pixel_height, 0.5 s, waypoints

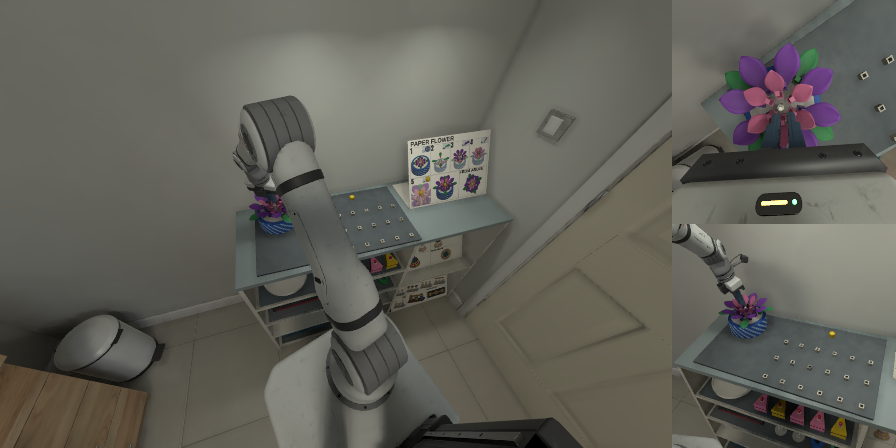R -249 574 664, 6 96 26, 97 0 -23, 10. Camera 724, 0 73 68, 100 0 0

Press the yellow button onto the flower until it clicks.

R299185171491558505524
